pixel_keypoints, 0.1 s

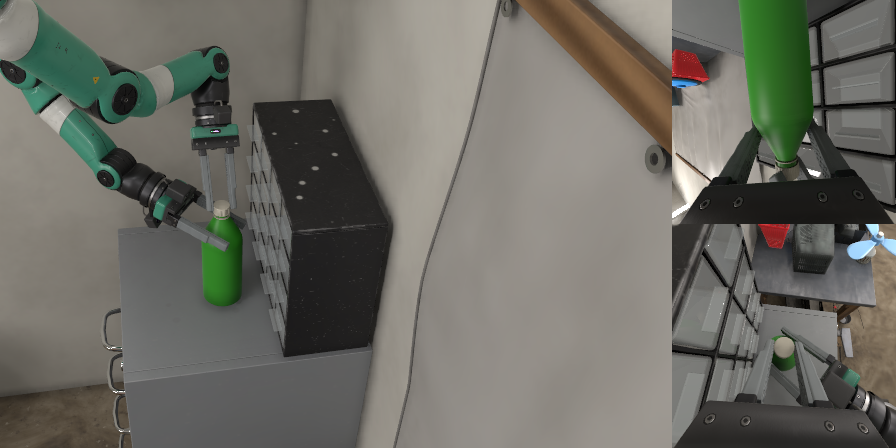R -205 -37 1357, 9 99 10, -96 11 -26, 29. L -193 17 1388, 87 48 -4, 35 -57 75, 59. Base. Camera 1916, 9 -77 -63

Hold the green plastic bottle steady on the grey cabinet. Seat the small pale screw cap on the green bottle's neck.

R383368501391468496380468503 L338465500403496498386529503
